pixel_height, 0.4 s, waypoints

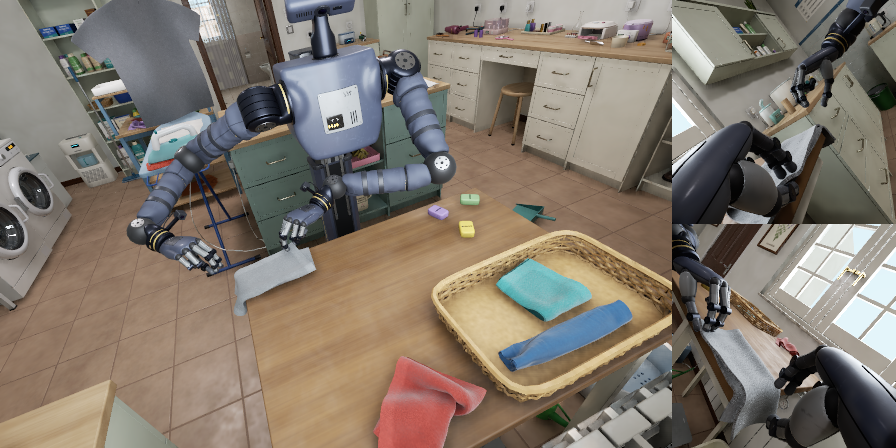R -413 536 598, 53 81 -26, 73 -59 -35, 30, tips 15 24 124, 24 69 125, 6 69 125, -10 40 66, -21 39 60. L -224 563 685, -41 79 -46, 52 61 59, 9, tips 15 -34 124, 24 -58 126, 6 -58 125, -10 -40 66, -22 -39 60. Base. Camera 584, -9 59 80, 99 15 0

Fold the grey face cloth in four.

R212267048500500500501t500500500i500501500m500501500r500500500l499500499 L288245021500500500491t500492500i500510499m500509500r500500501l500500500 B500500500
